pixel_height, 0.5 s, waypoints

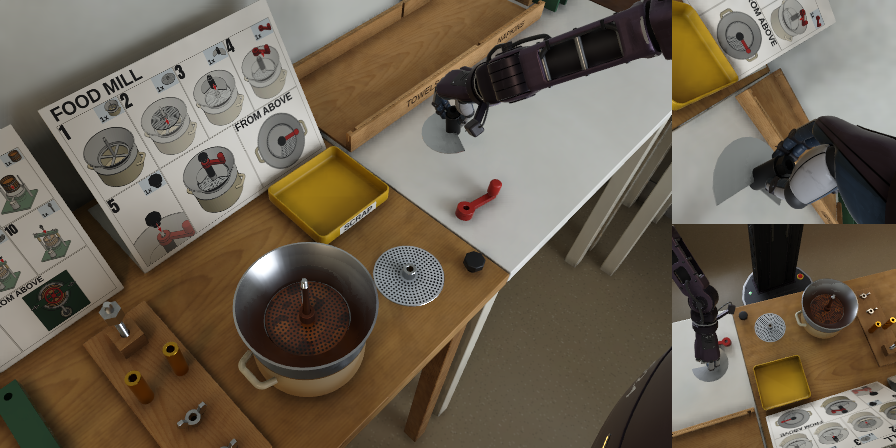R 203 654 736, 20 95 26, -70 -5 71, 17, tips 13 25 104, 21 55 105, 6 54 105, -9 36 47, -18 35 43. Base. Camera 804, 0 79 61, 100 0 0

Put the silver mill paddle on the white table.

R450134105500500500485t504529487i496479492m499487494r500500500l501499501 B500500500
